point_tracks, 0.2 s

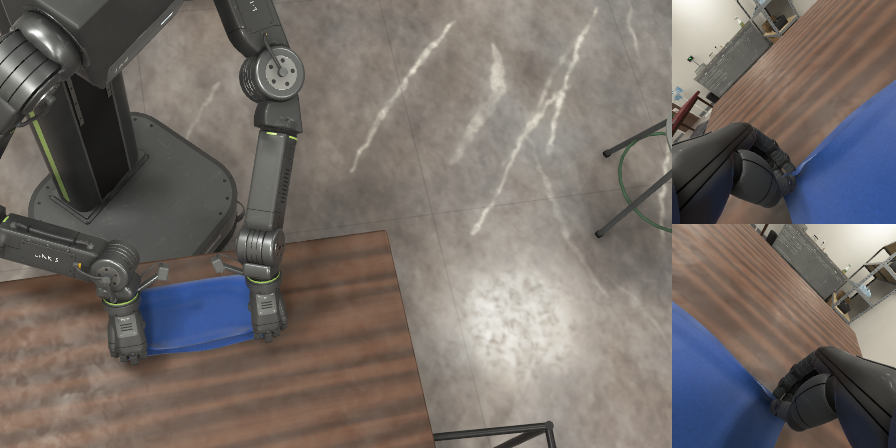R -361 225 1575, -12 39 91, 20 91 -36, 0, tips 13 35 103, 17 48 105, 4 47 105, -10 43 103, -23 44 92. L -145 193 1616, -12 38 92, -20 -91 35, 0, tips 13 -37 102, 18 -49 105, 3 -47 104, -10 -43 102, -23 -45 92. Camera 1597, 12 -38 -92
0: (131.7, 327.6, 1.465)
1: (137.4, 340.5, 1.578)
2: (138.7, 351.0, 1.571)
3: (0.013, 0.035, 0.103)
4: (0.017, 0.048, 0.105)
5: (0.004, 0.047, 0.105)
6: (-0.010, 0.043, 0.103)
7: (-0.023, 0.044, 0.092)
10: (260.7, 307.2, 1.506)
11: (257.1, 320.6, 1.619)
12: (258.9, 330.8, 1.612)
13: (0.013, -0.037, 0.102)
14: (0.018, -0.049, 0.105)
15: (0.003, -0.047, 0.104)
16: (-0.010, -0.043, 0.102)
17: (-0.023, -0.045, 0.092)

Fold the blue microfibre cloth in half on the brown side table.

0: (131.6, 328.1, 1.465)
1: (137.3, 340.7, 1.578)
2: (138.6, 351.2, 1.571)
3: (0.013, 0.043, 0.100)
4: (0.017, 0.042, 0.103)
5: (0.004, 0.046, 0.104)
6: (-0.010, 0.045, 0.103)
7: (-0.024, 0.046, 0.092)
10: (260.9, 307.1, 1.506)
11: (257.2, 320.5, 1.619)
12: (259.0, 330.7, 1.612)
13: (0.014, -0.043, 0.100)
14: (0.017, -0.043, 0.103)
15: (0.004, -0.046, 0.103)
16: (-0.010, -0.045, 0.102)
17: (-0.024, -0.047, 0.092)
